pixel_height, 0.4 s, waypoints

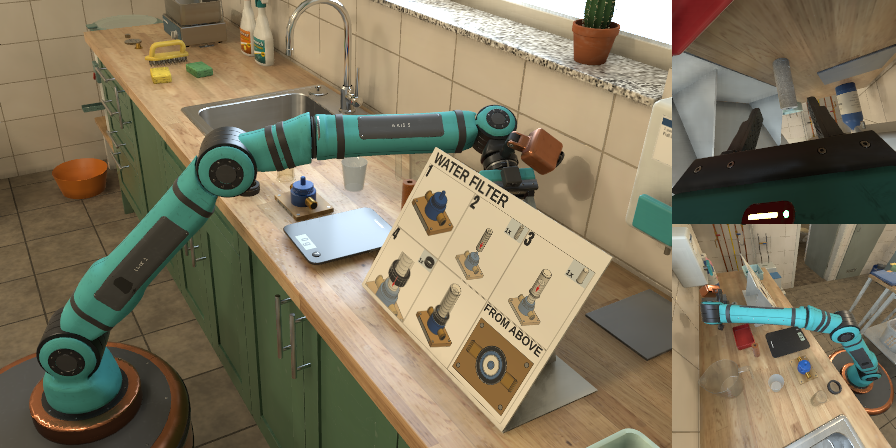R 350 669 1141, 11 58 -81, 99 0 14, 63. Base. Camera 771, 0 50 87, 100 0 0

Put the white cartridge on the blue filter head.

R525258067500500499492 B500500500
